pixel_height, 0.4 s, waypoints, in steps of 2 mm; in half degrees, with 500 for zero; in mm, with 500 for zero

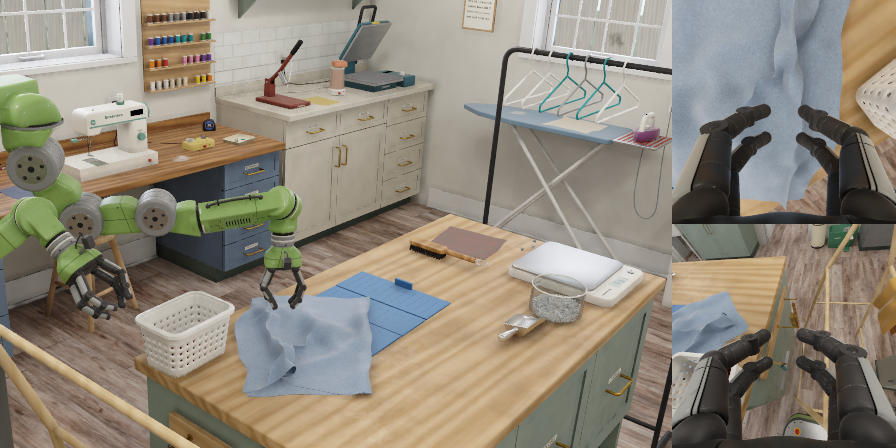R -422 762 1451, 72 64 -28, -47 14 -87, 28, tips 19 -22 146, 18 22 147, -18 22 147, -18 -22 147. L -93 907 1778, 3 99 -16, -98 0 -18, 29, tips 19 23 146, 18 -23 147, -18 -23 146, -18 23 146. Camera 1924, 2 36 93, 100 -5 0

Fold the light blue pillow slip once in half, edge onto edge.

R115303581500500500501t500500500i500500500m500500500r500500500 L273338499488492498501i500500500m500499500r500500500
